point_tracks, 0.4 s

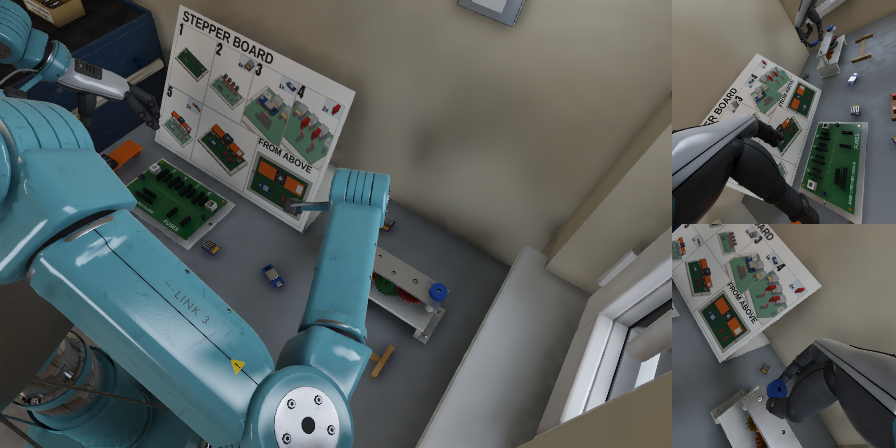R 28 -4 779, -7 58 81, 27 -77 57, 13, tips 15 28 124, 16 66 125, 7 45 63. L -389 -174 834, -7 58 81, -95 22 -24, 96, tips 15 12 123, 21 -106 124, 4 -106 125. Base. Camera 786, 7 -58 -81
0: (359.9, 173.4, 0.682)
1: (349.2, 228.4, 0.770)
2: (354.0, 213.5, 0.788)
3: (0.015, 0.028, 0.124)
4: (0.016, 0.066, 0.125)
5: (0.007, 0.045, 0.063)
10: (96.2, 70.2, 0.737)
11: (84.8, 132.0, 0.821)
12: (152.9, 121.2, 0.848)
13: (0.015, 0.012, 0.123)
14: (0.021, -0.106, 0.124)
15: (0.004, -0.106, 0.125)
base: (0.000, 0.000, 0.000)

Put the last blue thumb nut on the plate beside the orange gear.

0: (358.9, 174.6, 0.683)
1: (349.3, 226.5, 0.775)
2: (352.3, 217.3, 0.786)
3: (0.016, 0.037, 0.122)
4: (0.017, 0.056, 0.123)
